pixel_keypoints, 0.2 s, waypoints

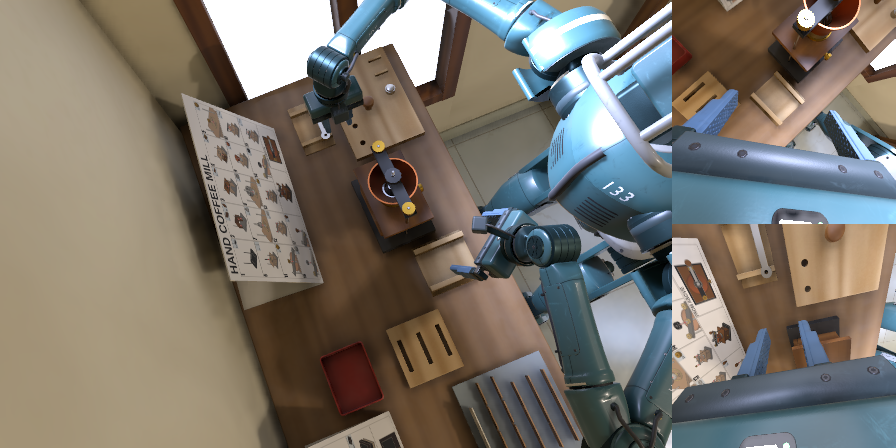R 4 -219 1191, 9 31 95, 92 -38 4, 37. L 256 35 1022, -34 1 94, 55 -81 21, 110. Base. Camera 1241, -9 -30 -95

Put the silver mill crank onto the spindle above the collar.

R482303559479350554499339553 L676528501653484501619569501 B500500500
